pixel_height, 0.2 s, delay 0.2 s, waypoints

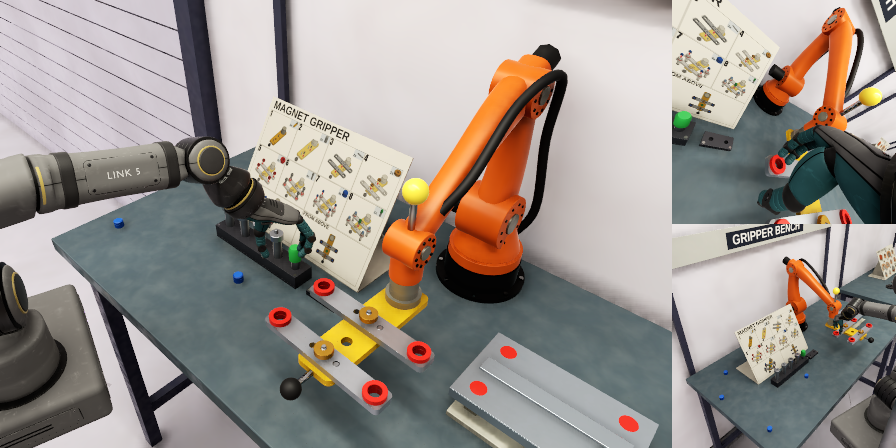R -80 556 676, 1 100 1, 98 -1 20, 45, tips 13 10 105, 18 68 105, 3 68 106. Base. Camera 782, 1 60 80, 100 -1 0

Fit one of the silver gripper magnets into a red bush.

R264223207500478500499t500500500i500500500m500499500 B500500500
